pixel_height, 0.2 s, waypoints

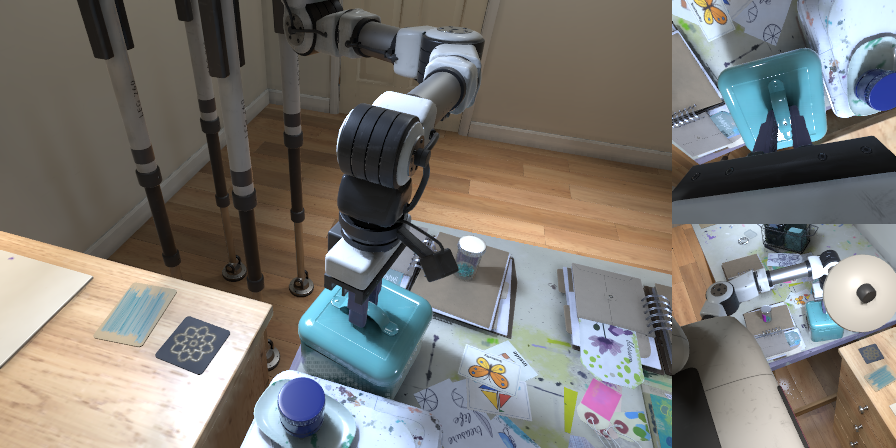R 47 419 349, 0 100 -1, -52 -1 -85, 18. Camera 528, 2 63 77, 100 -3 0

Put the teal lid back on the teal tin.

R362312097501500500482
